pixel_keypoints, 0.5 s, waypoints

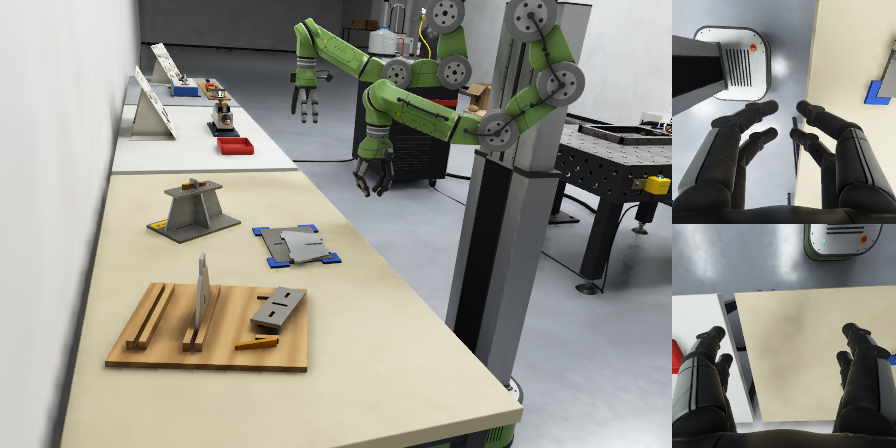R -106 -362 1705, -7 93 37, 31 37 -88, 126, tips 18 -74 147, 18 74 147, -18 74 147, -18 -74 147. L 101 -96 1434, -6 93 37, -94 6 -32, 19, tips 18 21 148, 18 -14 147, -18 -15 147, -18 15 147. Base. Camera 539, 8 -93 -37

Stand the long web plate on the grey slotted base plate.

R469280500 L490423403464492397510489416t500539498i500454499m500455499r500545499 B500500500
